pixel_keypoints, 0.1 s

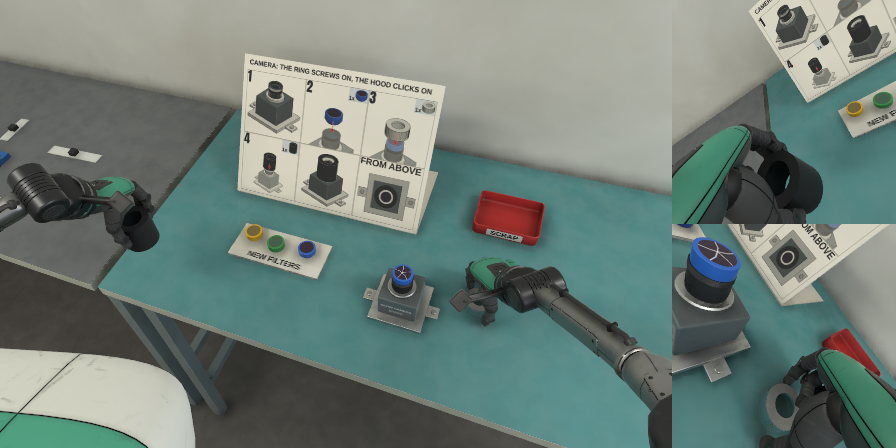R 261 142 934, 6 64 76, -17 -75 64, 41, tips 15 9 125, 15 87 125, 6 43 74, -10 40 66, -21 39 59. L -351 5 892, 6 64 76, -18 76 -62, 49, tips 14 -13 124, 24 -78 125, 6 -77 126, -10 -43 56, -22 -42 51. Camera 1636, -6 -64 -77

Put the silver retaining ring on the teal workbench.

R652555497646632499636593496t500504500i500494500m500500499r500500499l500500500 L272431500294521505306486495t504457487i497522495m500518495r500501500l500500500
